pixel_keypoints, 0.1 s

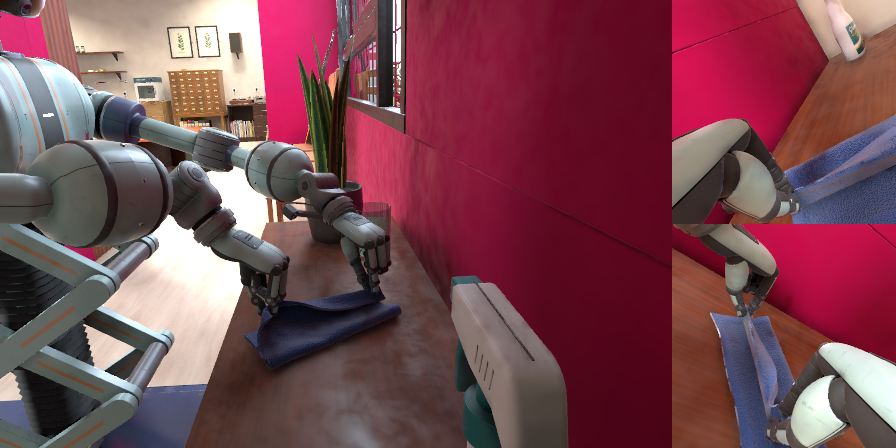R -104 130 658, 5 95 31, 98 0 -17, 0, tips 18 36 125, 16 53 126, 7 45 63, -10 43 56. L 63 110 748, 22 97 7, -62 8 78, 0, tips 17 -39 126, 16 -55 126, 6 -45 63, -10 -43 56. Camera 974, -4 -95 -31

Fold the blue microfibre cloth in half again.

R428497468429610469443611468t499521492i504480492m500500500r500500500 L520485497535583492542582492t501479492i504521492m500500500r500500500
